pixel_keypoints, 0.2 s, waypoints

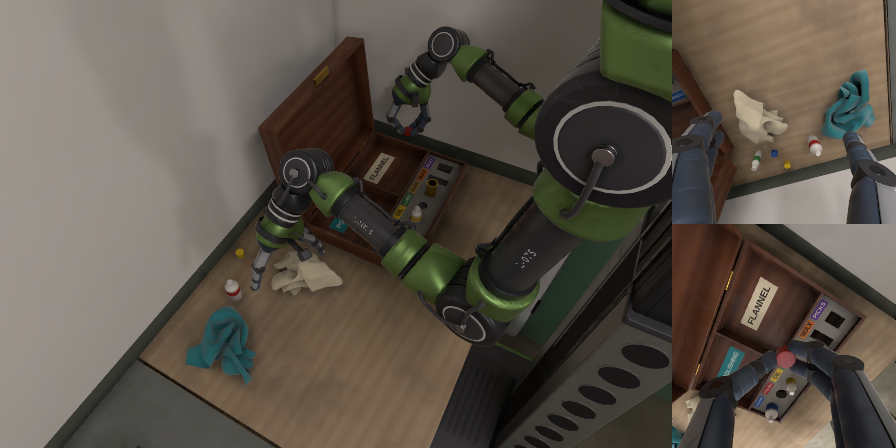R 181 -242 1183, 3 61 79, 100 -9 3, 10, tips 0 -15 145, 12 13 146, -12 12 146. L -97 82 935, 4 61 79, -81 48 -33, 126, tips 0 75 145, 12 -74 147, -12 -74 147. Base. Camera 983, -3 -61 -79

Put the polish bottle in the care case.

R576297497568357498576356497t500514495i500487495m500489496 L445506496421589496482533496 B528500499
